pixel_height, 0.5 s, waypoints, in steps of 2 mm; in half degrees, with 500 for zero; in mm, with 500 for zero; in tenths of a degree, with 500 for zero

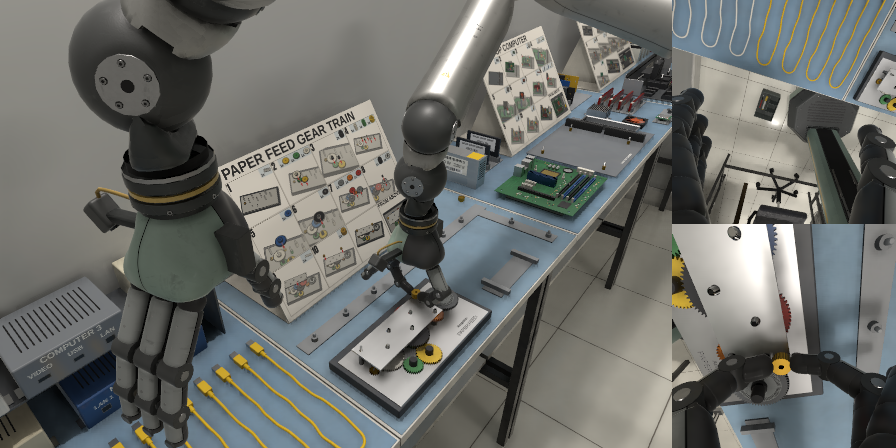R 106 570 631, 0 100 0, -67 0 75, 11, tips 0 -17 129, 23 96 135, 0 12 130, -23 96 135. L -115 306 285, 0 100 0, 49 0 87, 126, tips 0 76 145, 23 -74 147, 0 -74 147, -23 -74 147. Base. Camera 1426, -3 55 84, 100 5 0

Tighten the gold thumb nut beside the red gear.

R414295428500593500489t500502498i500492505m500497499r500498501 L218346560500500500500 B500500500
